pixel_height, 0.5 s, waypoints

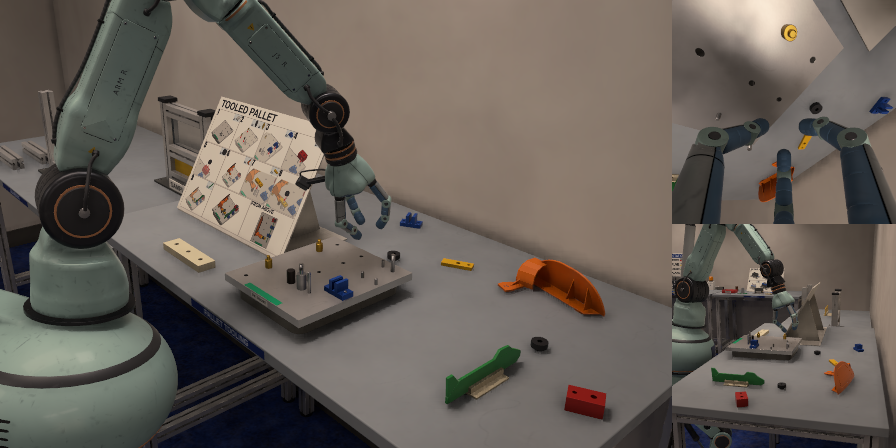R 61 494 1199, 31 94 16, 60 -33 73, 39, tips 0 -28 146, 24 14 146, -24 14 147. Base. Camera 612, 0 38 92, 100 -1 0

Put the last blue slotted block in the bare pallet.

R364223118500500501501i500501500m500500500 B551437500
